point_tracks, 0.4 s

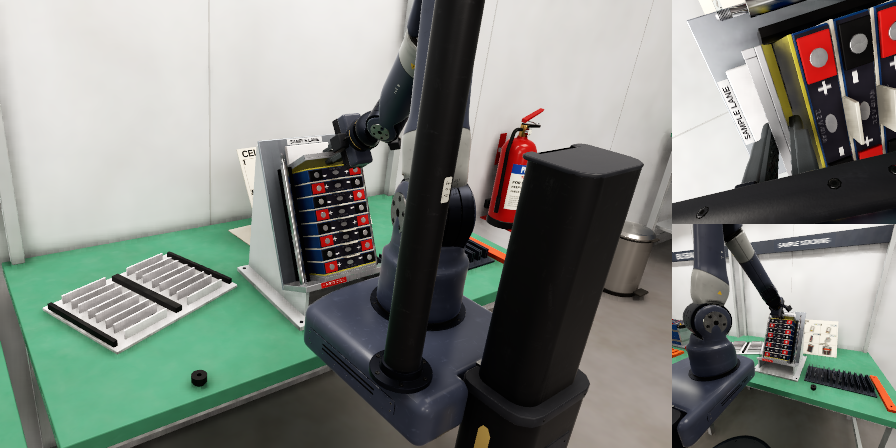R -14 -157 1265, -51 22 83, 26 96 -9, 13. Base. Camera 704, 8 -91 -40
0: (357.7, 136.7, 1.165)
1: (327.2, 147.9, 1.266)
2: (330.9, 161.7, 1.263)
base: (0.000, 0.000, 0.000)

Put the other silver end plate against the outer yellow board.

0: (357.5, 136.5, 1.164)
1: (325.6, 144.6, 1.265)
2: (330.9, 164.7, 1.261)
